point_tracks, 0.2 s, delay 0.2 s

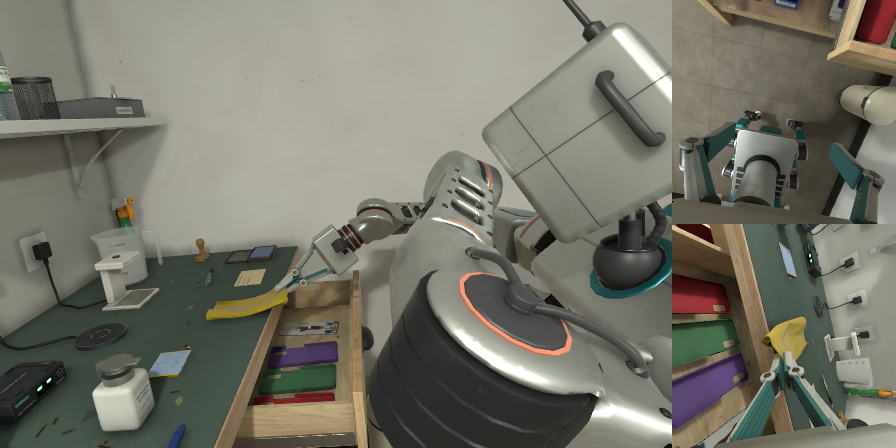R -121 148 969, -80 60 1, -60 -79 -15, 2. L 197 207 604, 14 96 24, 4 -25 97, 144. Camera 1266, -10 -96 -25
0: (323.9, 255.9, 0.968)
1: (285.1, 291.1, 0.971)
2: (279.2, 283.8, 0.967)
10: (467.6, 290.2, 0.574)
11: (459.2, 338.0, 0.683)
12: (491.4, 406.0, 0.524)

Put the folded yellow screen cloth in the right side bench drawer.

0: (319.3, 215.4, 0.920)
1: (288.3, 258.7, 0.941)
2: (281.5, 252.6, 0.942)
10: (467.9, 290.3, 0.574)
11: (459.4, 338.0, 0.683)
12: (491.6, 406.2, 0.524)
